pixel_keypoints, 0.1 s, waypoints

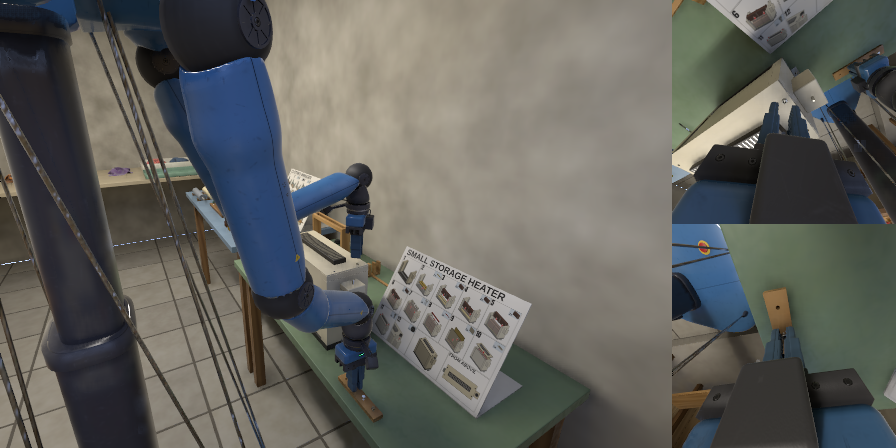R 49 409 906, -1 95 32, 86 -16 49, 8. L 60 83 1036, -1 95 32, -25 31 -92, 17. Base. Camera 708, 0 -95 -32

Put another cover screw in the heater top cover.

R519672495514733499521729494 L521482499518544500521537500 B500500500
